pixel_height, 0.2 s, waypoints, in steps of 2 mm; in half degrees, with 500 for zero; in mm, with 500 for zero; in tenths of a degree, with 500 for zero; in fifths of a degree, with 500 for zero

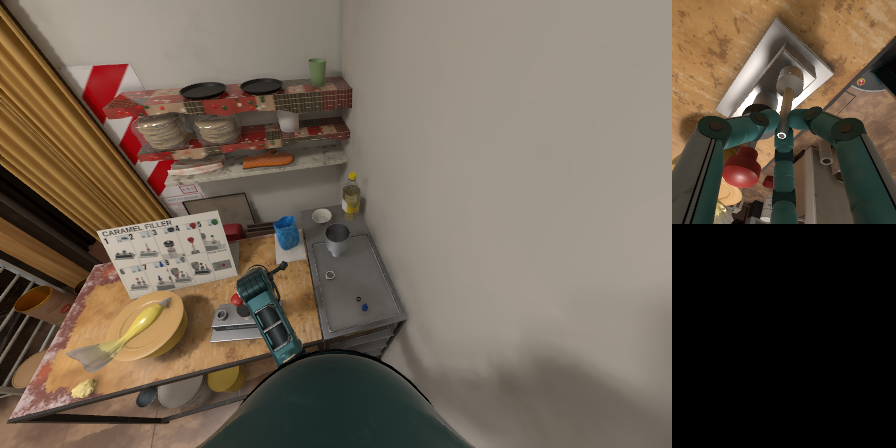R -248 713 306, -17 98 -2, 25 3 -97, 7, tips 0 -13 151, 11 6 152, -8 5 152. Base. Head 0 48. Camera 1733, 0 74 67, 100 0 0

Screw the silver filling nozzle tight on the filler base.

R259299511491550499493t500512494i481488487m519489486 B500500499
